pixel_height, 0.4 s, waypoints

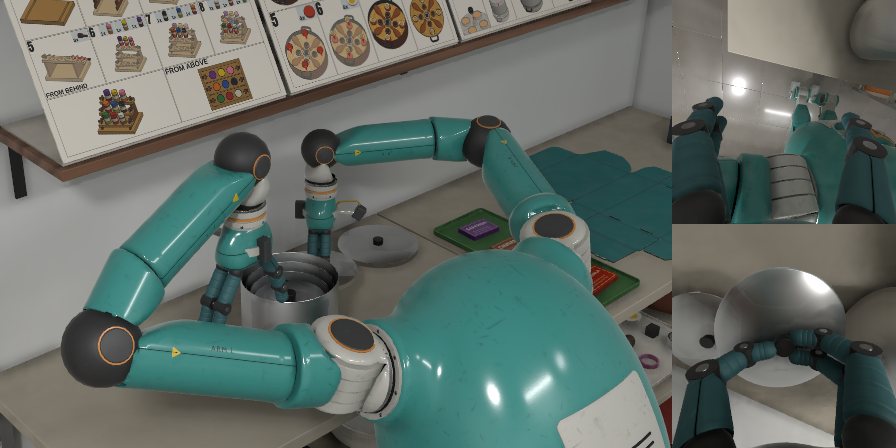R -15 1023 1741, 0 100 -8, -4 -8 -100, 12, tips 0 -16 129, 12 14 131, -12 12 131. L -111 813 1254, 0 100 0, 61 0 79, 126, tips 0 75 145, 12 -74 147, -12 -74 147. Base. Camera 1110, 1 47 88, 100 -1 0

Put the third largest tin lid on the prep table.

R258270065501500501488t500515491i500484491m500487491 L246314296500500500500 B500500500
